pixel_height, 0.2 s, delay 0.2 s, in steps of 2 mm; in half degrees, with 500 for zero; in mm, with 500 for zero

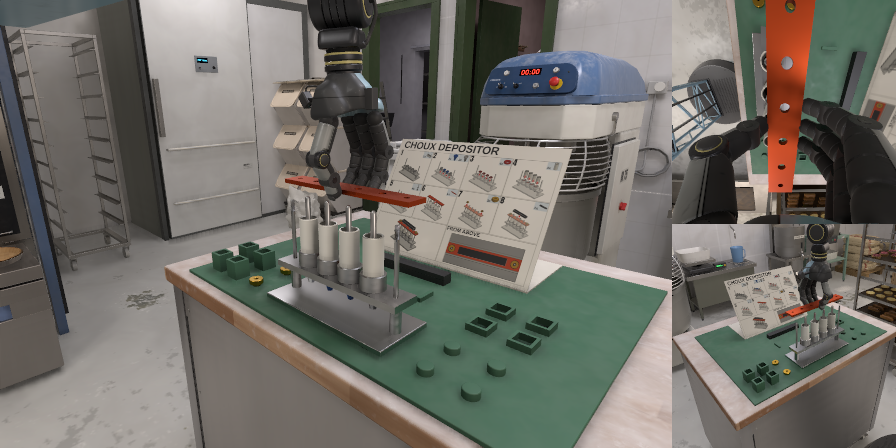R 17 135 700, 2 100 2, 72 -3 69, 39, tips 0 -32 175, 30 30 178, 0 30 178, -30 30 178. Camera 1277, -1 28 96, 100 2 0

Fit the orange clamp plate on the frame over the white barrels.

R337194563500500500485t500518495i500490498m500490498r500490498
